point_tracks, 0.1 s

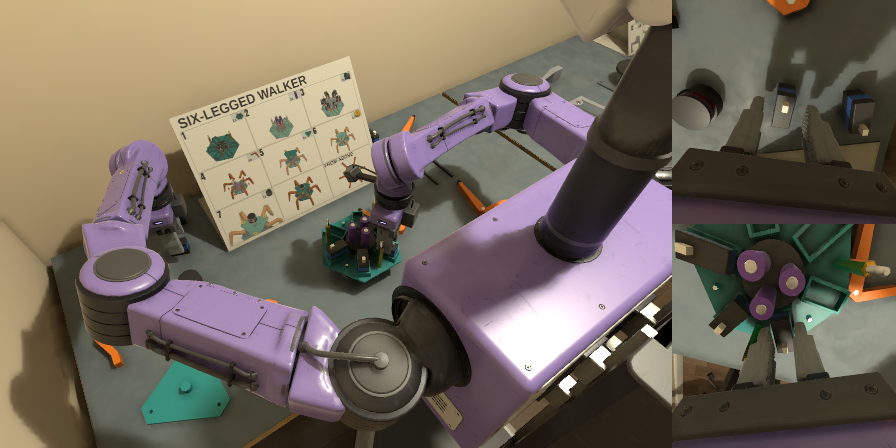R 101 33 821, 2 64 77, 45 -69 57, 24. L -344 33 898, 2 65 76, -24 -73 64, 43. Base. Camera 745, -2 -64 -77
0: (392.0, 197.6, 0.729)
1: (382.3, 247.8, 0.808)
2: (390.8, 232.0, 0.833)
10: (155.4, 199.5, 0.807)
11: (175.0, 227.4, 0.918)
12: (174.7, 249.7, 0.877)
base: (0.000, 0.000, 0.000)

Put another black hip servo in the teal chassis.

0: (394.3, 177.9, 0.692)
1: (382.8, 234.4, 0.768)
2: (393.7, 214.7, 0.799)
10: (158.2, 205.5, 0.817)
11: (177.1, 237.0, 0.920)
12: (177.0, 249.3, 0.897)
